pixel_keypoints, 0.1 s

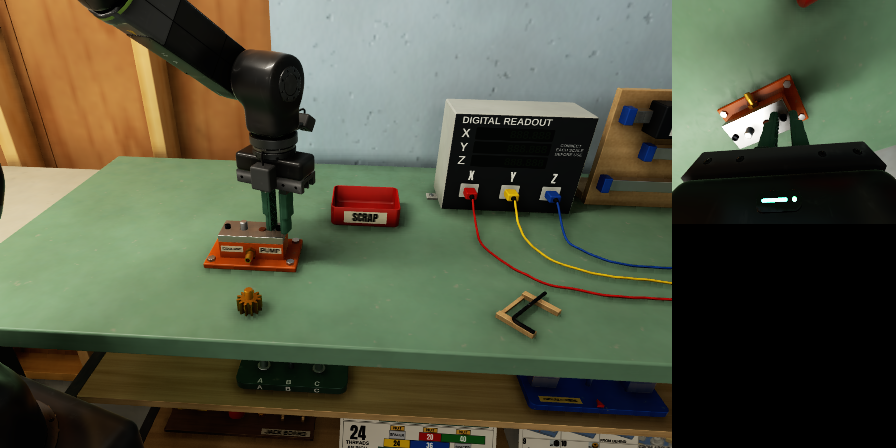R -92 -1 711, -1 87 50, 92 21 -34, 15. Camera 415, 2 -87 -49

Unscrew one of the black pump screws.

R438393500437490509448504492
